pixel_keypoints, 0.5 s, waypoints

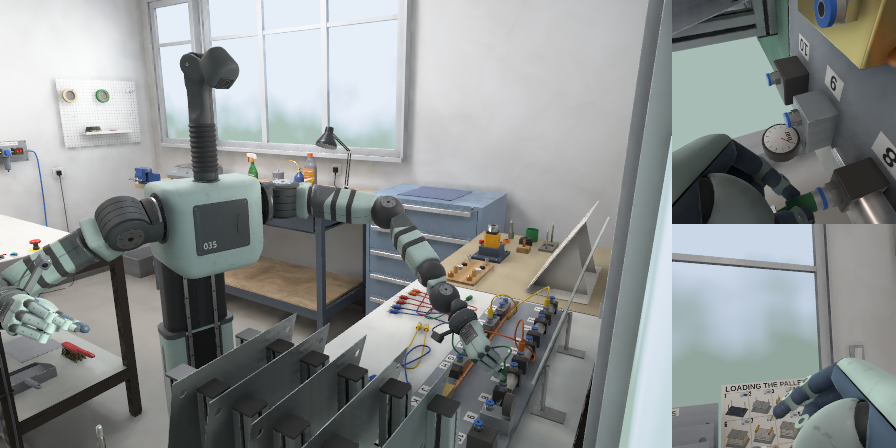R -378 150 679, 92 38 11, 21 -23 -95, 17, tips 13 19 105, 13 60 105, 5 37 62, -8 34 55. L 347 314 977, 73 67 -10, 27 -16 95, 1, tips 14 -30 104, 13 -50 105, 6 -38 53, -9 -37 47. Base. Camera 632, -1 -97 -25

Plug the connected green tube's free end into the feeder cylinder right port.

R161608499245653496238653502t500500500i500500500m500499500r500500499 L620667503663724501663729507t509474487i506526486m500500500r500500500 B500500500
